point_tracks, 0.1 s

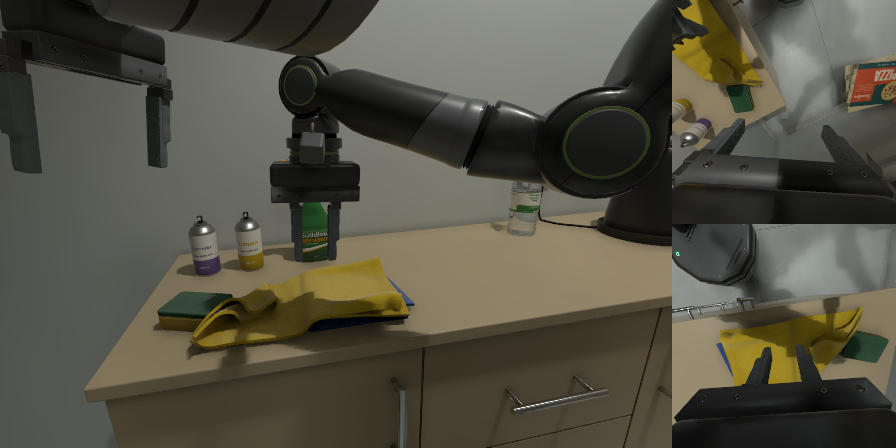R -28 37 456, -1 96 28, -99 3 -13, 34. L -224 -65 318, -11 96 25, -38 19 -91, 110. Camera 286, -4 -96 -29
0: (313.6, 161.9, 0.423)
1: (333.9, 249.1, 0.459)
2: (294.6, 250.6, 0.453)
10: (92.7, 16.3, 0.288)
11: (18.1, 156.4, 0.259)
12: (160.0, 155.2, 0.377)

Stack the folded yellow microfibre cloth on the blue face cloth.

0: (339.4, 170.9, 0.427)
1: (361.2, 255.1, 0.466)
2: (322.9, 258.8, 0.458)
10: (92.3, 16.4, 0.288)
11: (17.5, 156.3, 0.259)
12: (159.6, 155.2, 0.377)
